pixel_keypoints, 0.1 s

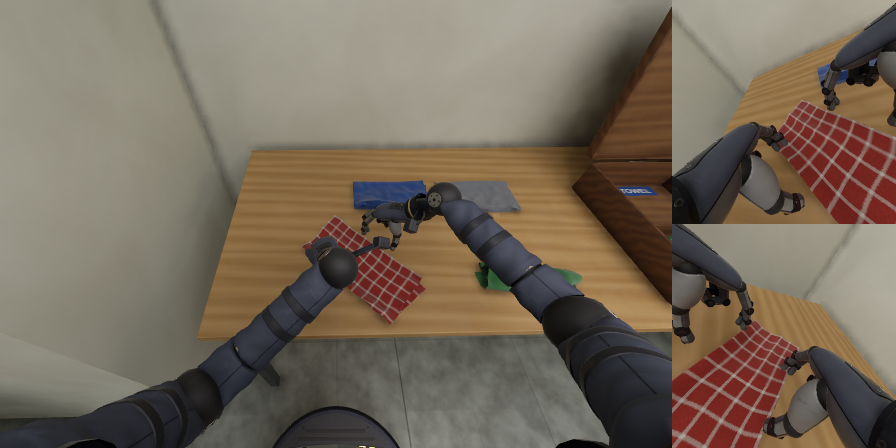R 120 38 762, -12 71 70, -78 -50 38, 73, tips 15 3 125, 23 91 126, 7 91 125, -10 40 66, -22 39 59. L -4 103 707, 12 55 82, 42 72 -55, 72, tips 15 -4 124, 24 -90 125, 6 -90 126, -10 -40 66, -21 -39 59. Base. Head 0 50. Camera 680, 0 -64 -77

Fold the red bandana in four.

R549470520552528521525509508t500500500i500500500m500500500r500499500l500500500 L498527509512579514495543504t500500500i500500500m500500500r500499500l500500500 B500500500 E500501
